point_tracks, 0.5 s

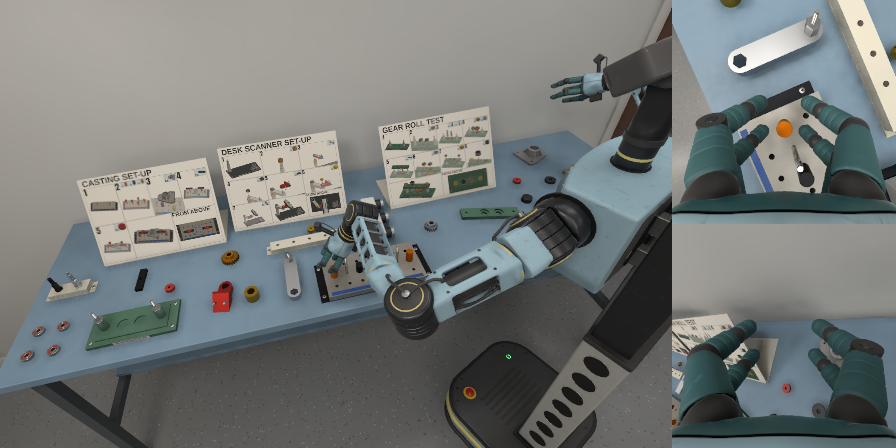R 775 -451 1257, -53 -4 85, 85 -1 53, 56, tips 19 -36 131, 19 36 131, -19 36 131, -19 -36 131. L -24 108 1076, -40 60 69, 21 -68 70, 33, tips 19 25 131, 19 -25 131, -19 -25 131, -19 25 131. Base. Camera 1740, -9 -74 -67
0: (599.9, 82.0, 1.155)
1: (554.2, 90.1, 1.237)
2: (565.7, 93.9, 1.277)
3: (0.019, -0.036, 0.131)
4: (0.019, 0.036, 0.131)
5: (-0.019, 0.036, 0.131)
6: (-0.019, -0.036, 0.131)
10: (343.9, 236.5, 0.992)
11: (328.8, 253.1, 1.094)
12: (324.6, 266.6, 1.057)
13: (0.019, 0.025, 0.131)
14: (0.019, -0.025, 0.131)
15: (-0.019, -0.025, 0.131)
16: (-0.019, 0.025, 0.131)
base: (0.000, 0.000, 0.000)

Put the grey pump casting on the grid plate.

0: (576.5, 89.2, 1.233)
1: (541.1, 105.5, 1.342)
2: (558.0, 109.8, 1.353)
3: (0.019, -0.034, 0.131)
4: (0.019, 0.034, 0.131)
5: (-0.019, 0.034, 0.131)
6: (-0.019, -0.034, 0.131)
10: (348.7, 248.8, 0.915)
11: (331.7, 266.3, 1.015)
12: (328.2, 281.6, 0.977)
